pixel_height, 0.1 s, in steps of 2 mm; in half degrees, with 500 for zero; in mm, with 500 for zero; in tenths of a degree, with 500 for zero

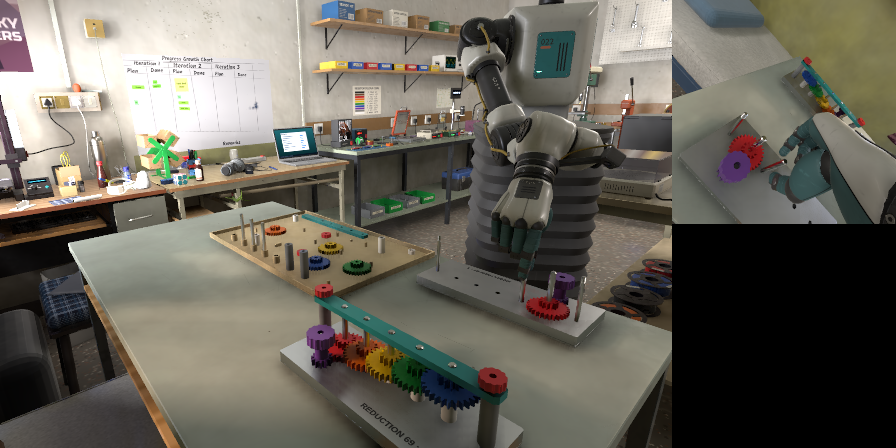R 292 261 582, -3 100 -3, -56 -4 -83, 12, tips 15 27 124, 15 67 125, 6 42 69, -10 41 63, -21 40 55. Base. Camera 1160, -1 30 95, 100 3 0

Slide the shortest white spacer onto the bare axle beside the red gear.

R525266450500500500499t500500500i500500500m500500503r500500503l500500503
